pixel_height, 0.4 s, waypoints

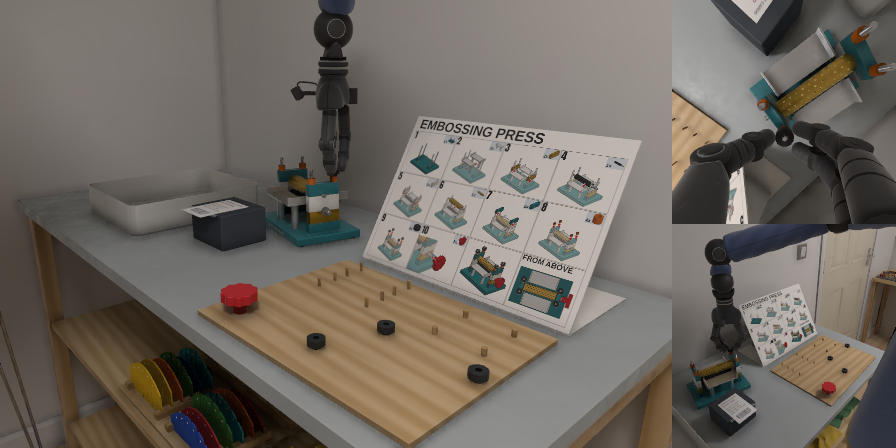R -6 224 1161, 0 100 0, 19 0 98, 21, tips 0 -23 177, 15 20 178, -15 21 178. Base. Camera 389, 0 29 96, 100 0 0

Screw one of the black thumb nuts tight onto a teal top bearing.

R332162165500410500502t500499500i500502500m500501500 B500500500
